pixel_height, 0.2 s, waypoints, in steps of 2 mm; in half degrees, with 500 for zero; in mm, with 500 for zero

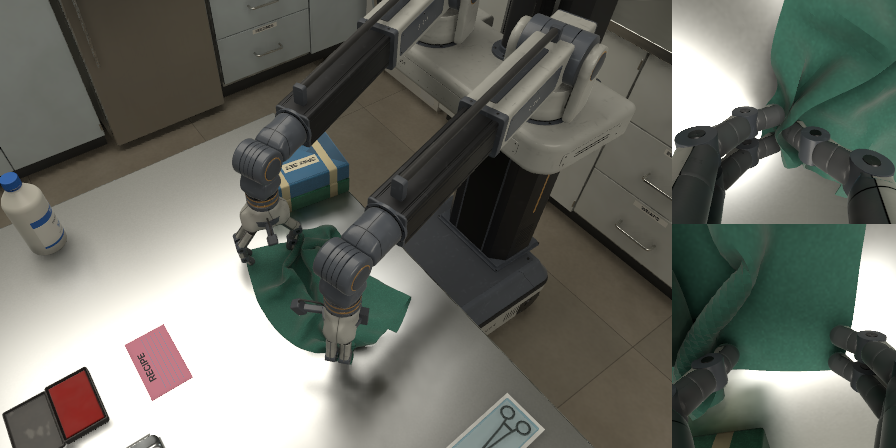R -137 913 689, -1 100 0, -94 -1 -33, 67, tips 0 -43 145, 12 42 146, -12 42 146. L 8 903 468, 0 100 0, 20 0 98, 0, tips 0 7 143, 12 -8 144, -12 -7 144. Camera 1810, 0 77 64, 100 0 0

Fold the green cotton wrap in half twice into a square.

R269249447500500500493t500506500i500495500m500496500 L341346454t500494497i500505498m500505498
